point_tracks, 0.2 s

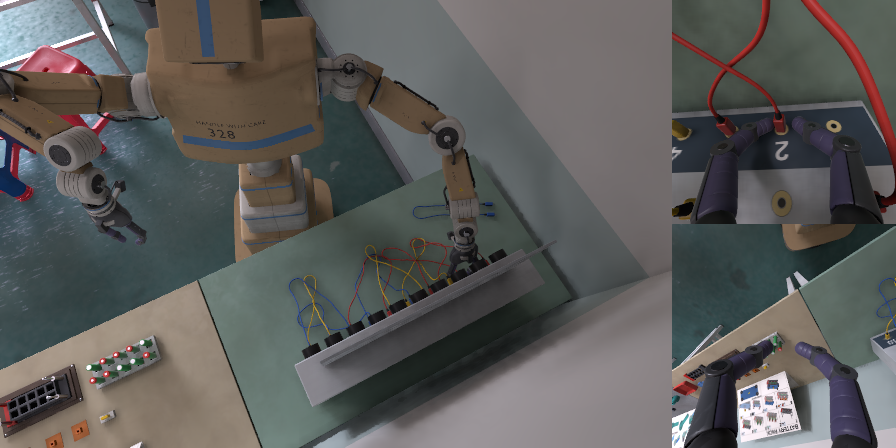R -515 39 1022, -2 53 85, 99 14 -6, 25, tips 0 -21 146, 0 21 147. L 410 170 1321, 19 72 67, 92 -37 15, 21, tips 0 18 145, 0 -20 146. Base. Camera 2144, 1 -35 -94
0: (107.1, 212.3, 0.920)
1: (120.2, 237.4, 1.023)
2: (137.4, 239.8, 1.021)
3: (0.000, -0.021, 0.146)
4: (0.000, 0.021, 0.147)
10: (462.9, 250.5, 1.241)
11: (467.5, 273.3, 1.324)
12: (456.5, 278.2, 1.318)
13: (0.000, 0.018, 0.145)
14: (0.000, -0.020, 0.146)
base: (0.000, 0.000, 0.000)

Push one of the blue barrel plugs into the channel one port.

0: (107.2, 212.5, 0.920)
1: (120.3, 237.6, 1.023)
2: (137.4, 240.0, 1.021)
3: (0.000, -0.020, 0.146)
10: (462.7, 248.9, 1.238)
11: (467.8, 271.6, 1.321)
12: (455.9, 276.9, 1.314)
13: (0.000, 0.020, 0.146)
14: (0.000, -0.021, 0.147)
